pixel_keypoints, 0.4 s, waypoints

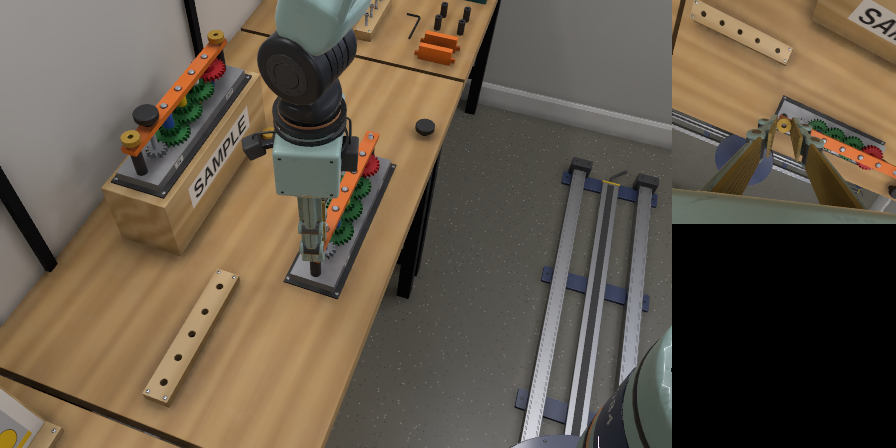R -33 24 965, -1 62 78, 7 -78 62, 27. Camera 878, 0 -62 -78

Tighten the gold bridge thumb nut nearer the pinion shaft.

R475443500475529509479515491
